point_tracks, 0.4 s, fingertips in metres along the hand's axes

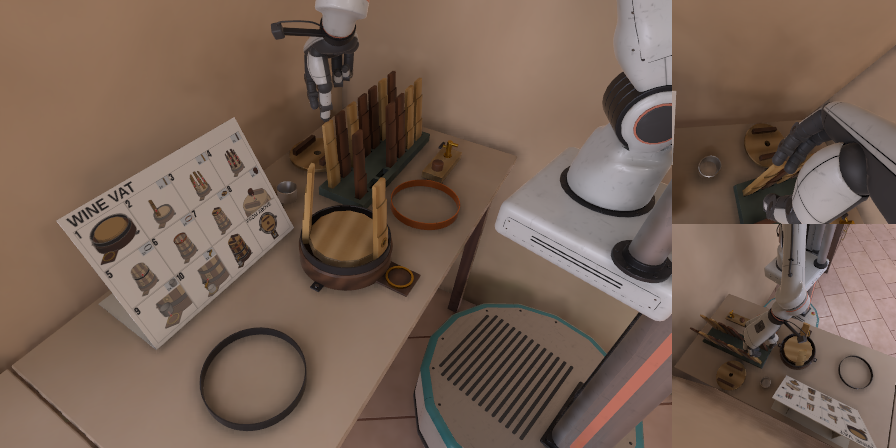R -31 -262 992, 2 76 65, -21 -63 75, 39, tips 21 36 177, 34 97 178, 9 97 178, -14 57 94, -30 55 85. Camera 1533, 0 -73 -68
0: (318.7, 50.3, 0.914)
1: (323.7, 110.9, 0.970)
2: (318.8, 99.4, 1.014)
3 thumb: (0.021, 0.036, 0.177)
4 index: (0.034, 0.097, 0.178)
5 middle: (0.009, 0.097, 0.178)
6 ring: (-0.014, 0.057, 0.094)
7 little: (-0.030, 0.055, 0.085)

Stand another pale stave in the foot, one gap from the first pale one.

0: (320.2, 47.4, 0.933)
1: (328.3, 106.4, 0.991)
2: (317.1, 96.3, 1.031)
7 little: (-0.030, 0.055, 0.084)
